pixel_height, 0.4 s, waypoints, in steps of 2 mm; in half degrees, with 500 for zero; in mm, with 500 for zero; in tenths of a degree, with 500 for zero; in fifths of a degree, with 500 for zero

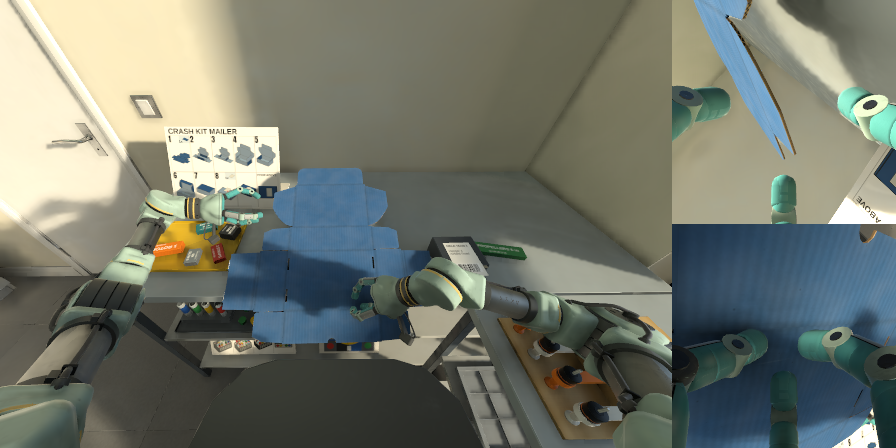R 59 542 292, -58 78 25, -80 -60 2, 23, tips 0 -20 147, 17 9 147, -16 9 147. L -250 443 551, 89 31 33, -36 93 7, 74, tips 0 45 147, 39 -22 146, -39 -23 146. Base. Head 0 42. Camera 1408, 0 67 74, 100 0 0

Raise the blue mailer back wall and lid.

R358303432500500500503t500496500i500500500m499500500 L270210483501501499501t500500500i500500500m500500500 B500500500
